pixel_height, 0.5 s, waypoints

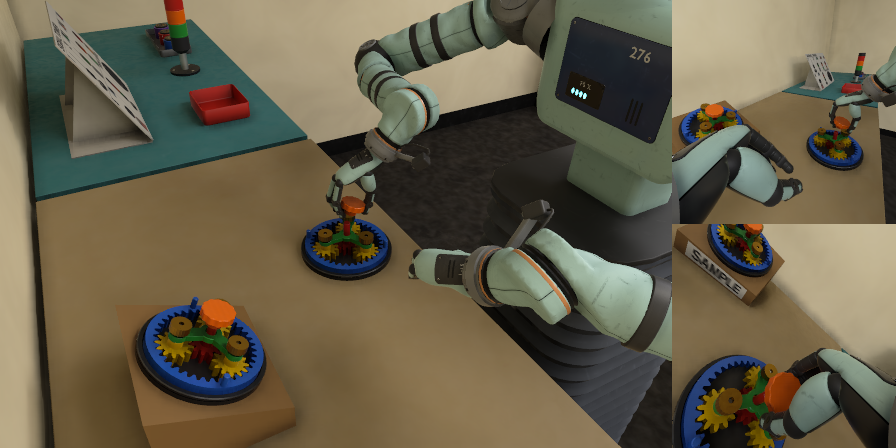R 28 534 762, 0 100 0, -99 0 -17, 27, tips 13 17 105, 18 57 106, 4 55 105. L 130 461 521, 11 73 67, 99 0 -17, 3, tips 12 -28 104, 13 -51 105, 5 -37 62. Base. Camera 620, 0 60 80, 100 0 0

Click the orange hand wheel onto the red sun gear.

R351209087503500499498t500501500i500498499m500500500 L433269159500500500501t500500500i500500500m500500500 B500500500
